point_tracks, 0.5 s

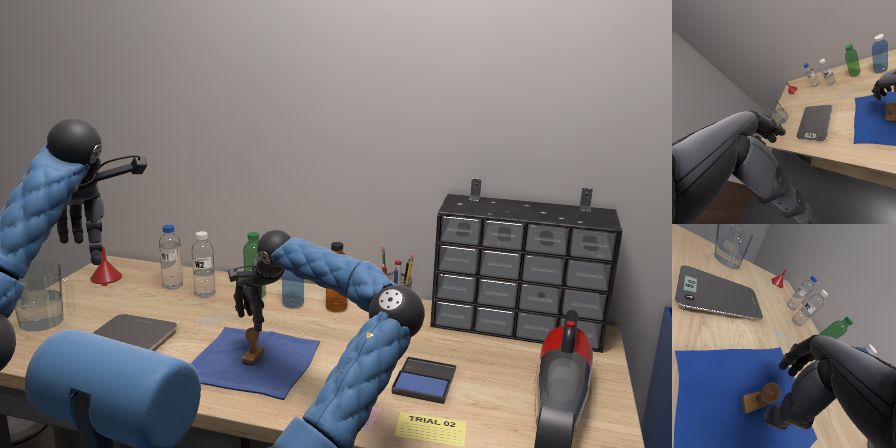R -183 202 1425, -1 95 33, -47 -29 83, 58, tips 17 10 124, 27 84 125, 6 84 125, -16 84 121. L -410 36 1097, -1 95 32, 47 29 -84, 96, tips 17 13 122, 29 -106 123, 6 -107 125, -18 -107 121. Camera 765, 1 -95 -32
0: (248.8, 265.0, 1.386)
1: (257.1, 323.7, 1.392)
2: (244.2, 308.9, 1.457)
3: (0.017, 0.010, 0.124)
4: (0.027, 0.084, 0.125)
5: (0.006, 0.084, 0.125)
6: (-0.016, 0.084, 0.121)
10: (81.5, 174.6, 1.059)
11: (95.1, 255.9, 1.049)
12: (84.5, 233.8, 1.146)
13: (0.017, 0.013, 0.122)
14: (0.029, -0.106, 0.123)
15: (0.006, -0.107, 0.125)
16: (-0.018, -0.107, 0.121)

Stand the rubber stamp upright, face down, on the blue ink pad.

0: (249.5, 287.6, 1.402)
1: (257.7, 345.5, 1.408)
2: (244.9, 330.0, 1.473)
4: (0.027, 0.083, 0.125)
10: (81.2, 174.6, 1.058)
11: (94.9, 255.9, 1.049)
12: (84.2, 233.8, 1.146)
